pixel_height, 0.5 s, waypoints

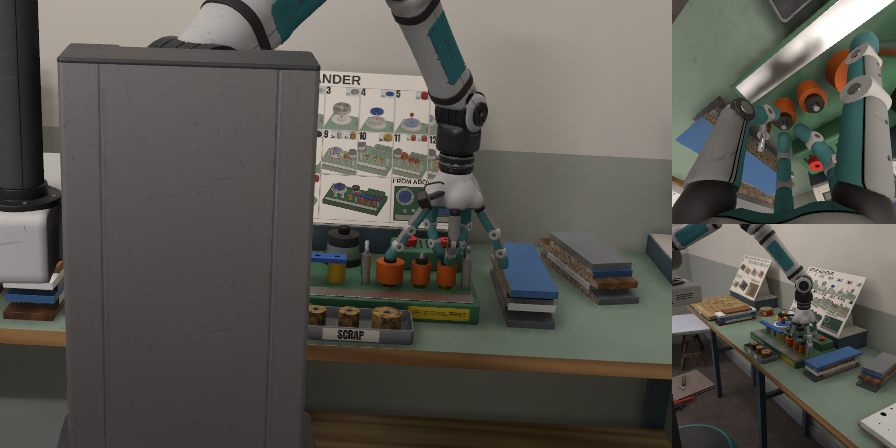R 223 584 1677, 0 100 0, 1 0 100, 26, tips 0 -21 146, 100 -33 140, 12 17 146, -12 16 146, -91 -29 144. Base. Camera 646, 2 31 95, 100 -5 0

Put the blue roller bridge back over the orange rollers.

R417234093500500500536t500482501i512496490m511515501r490515501l480493487
